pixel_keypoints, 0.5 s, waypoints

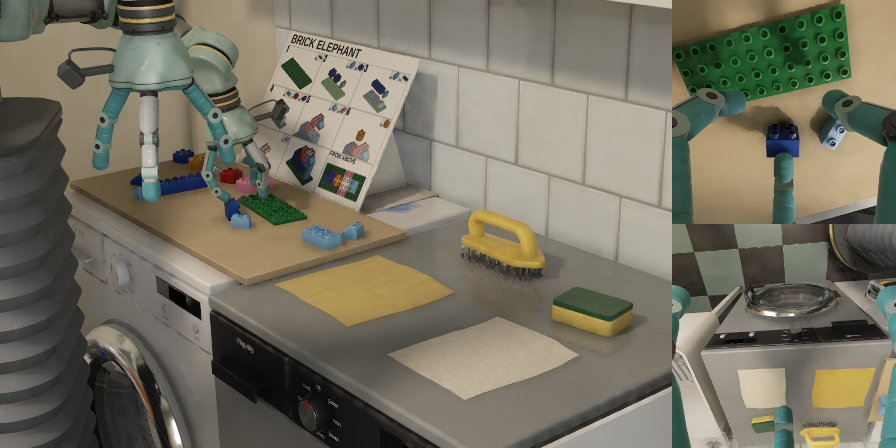R -193 -63 1228, 3 94 34, -4 -34 94, 142, tips 0 -82 147, 71 41 147, -71 41 147. L -156 -64 1967, 22 90 38, 69 12 -71, 65, tips 0 41 147, 36 -20 147, -34 -20 146. Base. Camera 664, -3 -94 -34

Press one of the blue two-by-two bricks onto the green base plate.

R315251500 L383355499417454498385446500t500500500i500500500m497499501 B500500500
